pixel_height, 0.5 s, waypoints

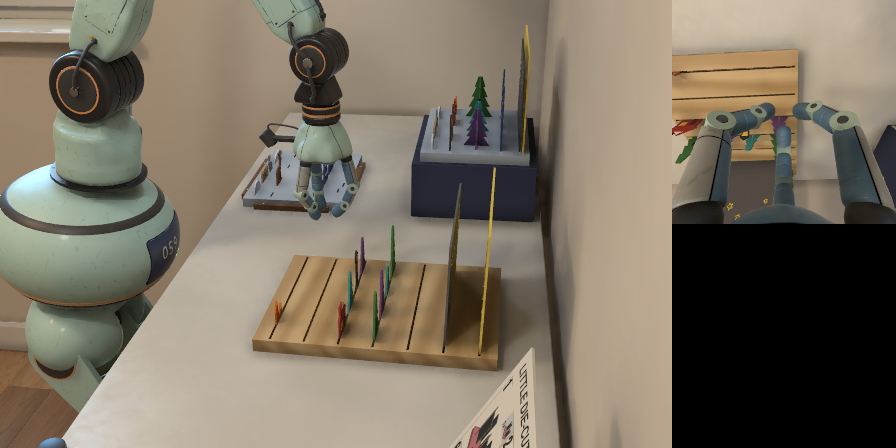R -34 588 1312, 0 100 0, 69 0 73, 23, tips 0 -20 146, 17 10 146, -17 10 147. Base. Camera 712, -1 43 90, 100 3 0

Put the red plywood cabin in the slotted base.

R333234122500566500501t500499501i500500501m500500500 B500500500
